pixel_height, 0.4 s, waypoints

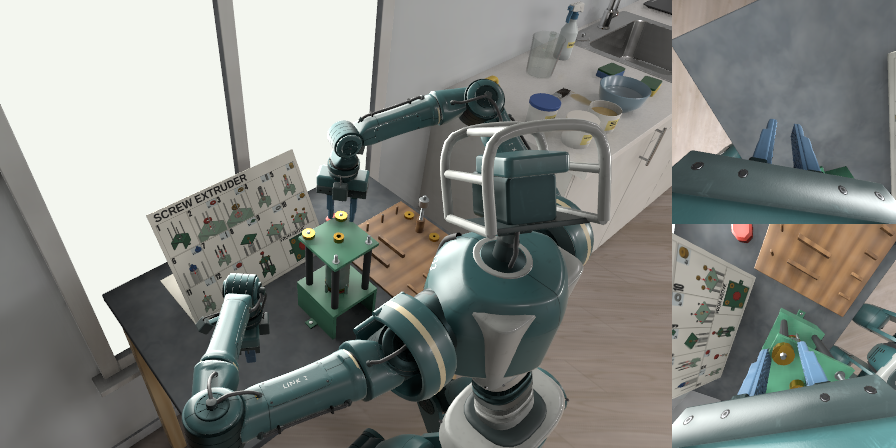R 31 838 940, 0 100 0, 98 0 -18, 38. L -164 1006 675, -1 100 1, -13 -1 99, 22. Base. Camera 1090, 1 68 73, 100 -2 0

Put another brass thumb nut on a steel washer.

R351194298500481500504 L250350085 B500500500
